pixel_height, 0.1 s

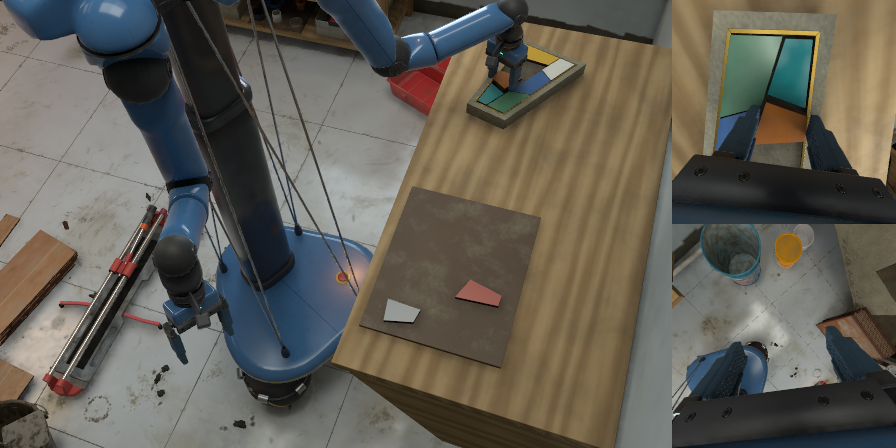R -369 1312 603, 5 95 -32, -77 -17 -62, 94. L 317 1447 1388, 0 100 0, -70 0 71, 56. Base. Camera 1511, -7 83 55, 100 8 0

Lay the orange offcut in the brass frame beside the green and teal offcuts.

L502078060501500500490 B500500500
